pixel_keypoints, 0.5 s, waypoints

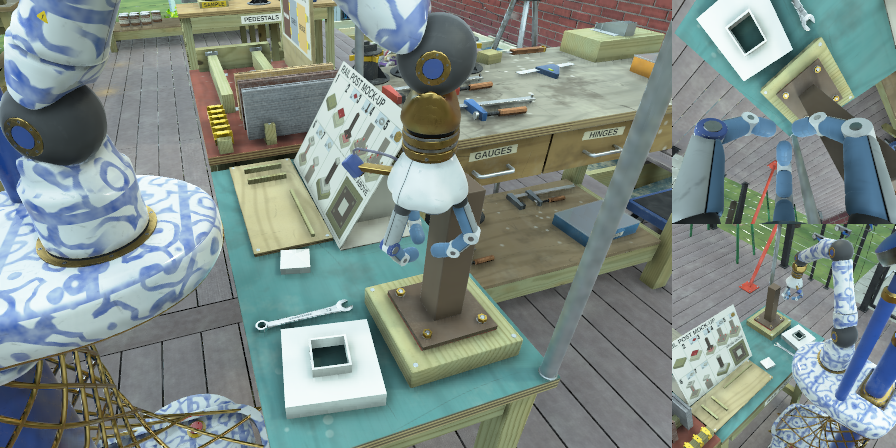R 112 35 587, 7 78 63, 78 -43 45, 21, tips 0 -18 133, 16 9 133, -16 9 133. Base. Camera 1349, -2 -82 -57

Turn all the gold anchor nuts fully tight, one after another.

R586558652584664622591629639t500500500i500500500m501500500 B500500500
